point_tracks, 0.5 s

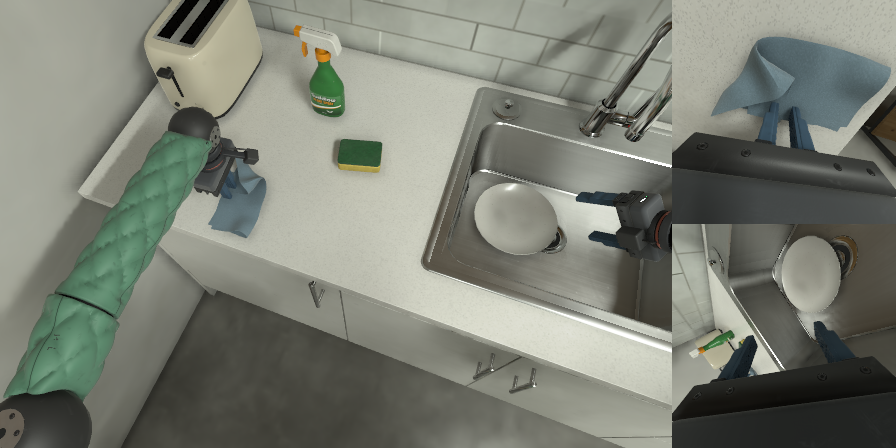R 479 -13 817, -40 -17 90, 47 80 37, 80. L -237 -77 961, 7 41 91, -28 88 -38, 16. Camera 1738, -6 -44 -89
0: (658.8, 228.0, 0.709)
1: (583.2, 194.3, 0.799)
2: (597.0, 237.3, 0.835)
10: (209.8, 158.4, 0.852)
11: (224.5, 195.0, 0.954)
12: (230.6, 181.0, 0.968)

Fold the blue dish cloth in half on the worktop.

0: (658.8, 228.0, 0.709)
1: (583.1, 194.3, 0.799)
2: (597.0, 237.3, 0.835)
10: (211.4, 156.5, 0.857)
11: (224.5, 196.1, 0.956)
12: (232.9, 177.3, 0.975)
